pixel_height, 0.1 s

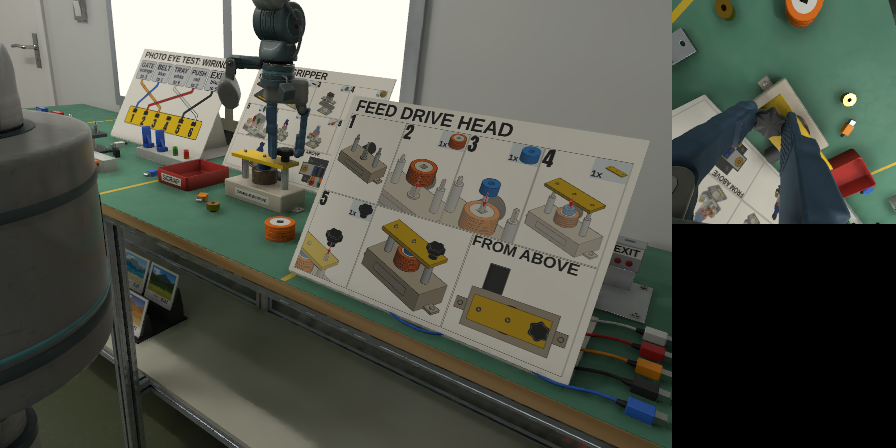R -107 245 998, 0 100 0, -100 0 -5, 34. Base. Camera 364, 2 37 93, 100 -6 0

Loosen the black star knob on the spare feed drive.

R277151121500471500494 B500500500
